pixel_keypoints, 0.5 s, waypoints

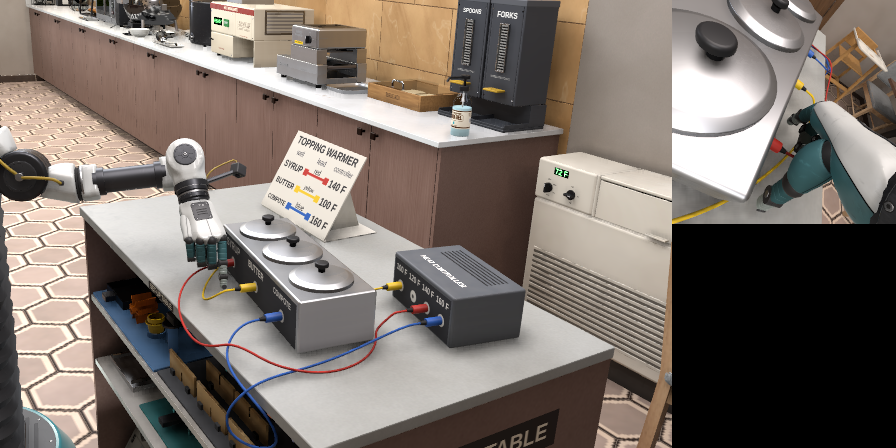R -234 91 1455, 0 94 35, 43 32 -85, 72, tips 15 -12 123, 16 105 124, 6 44 74, -10 40 66, -21 39 60. Base. Camera 600, 5 -94 -33

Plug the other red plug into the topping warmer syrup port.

R373469496371546494384571497t500500500i500500500m500500500r500500500l500500500 B500500500
